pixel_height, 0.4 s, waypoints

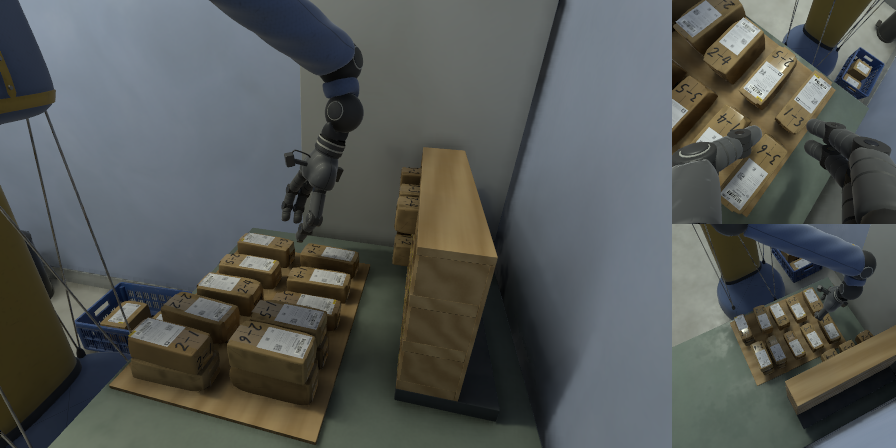R -78 382 725, -37 93 -4, -33 -9 94, 57, tips 0 -41 177, 15 39 179, -15 39 178. Base. Camera 503, 1 47 88, 100 -2 0

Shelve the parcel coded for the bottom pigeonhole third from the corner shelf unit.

R293225113495532513504t500498500i500502500m500502500 B500500500
